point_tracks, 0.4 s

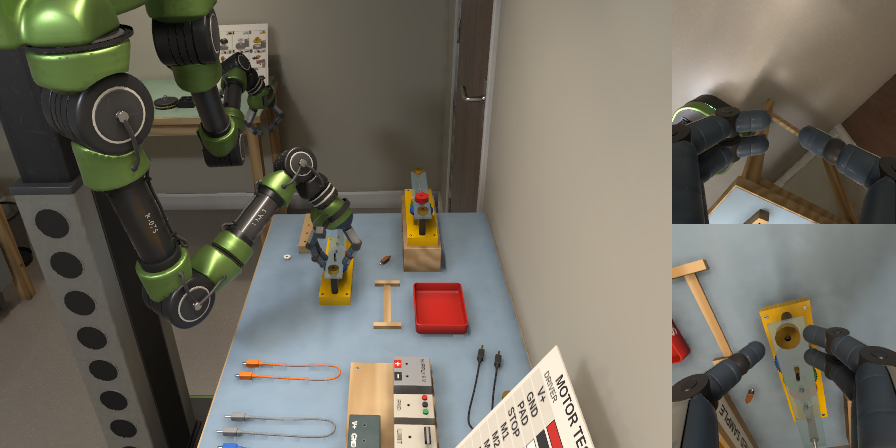R -3 77 1302, 5 85 52, -98 -7 21, 33, tips 0 -26 145, 12 25 147, -12 25 146. L -230 -297 1906, 5 86 51, 88 -28 38, 22, tips 0 20 130, 12 -19 130, -12 -19 131. Base. Camera 851, -5 -86 -51
0: (330.5, 211.1, 1.240)
1: (345.2, 258.8, 1.296)
2: (321.8, 256.9, 1.307)
3: (0.000, -0.026, 0.145)
4: (0.012, 0.025, 0.147)
5: (-0.012, 0.025, 0.146)
10: (260.1, 95.9, 1.845)
11: (270.4, 130.2, 1.914)
12: (258.4, 133.1, 1.898)
13: (0.000, 0.020, 0.130)
14: (0.012, -0.019, 0.130)
15: (-0.012, -0.019, 0.131)
base: (0.000, 0.000, 0.000)

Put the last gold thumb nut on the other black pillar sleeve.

0: (350.7, 209.9, 1.197)
1: (364.6, 260.7, 1.249)
2: (342.1, 255.7, 1.270)
3: (0.000, -0.025, 0.145)
5: (-0.012, 0.026, 0.146)
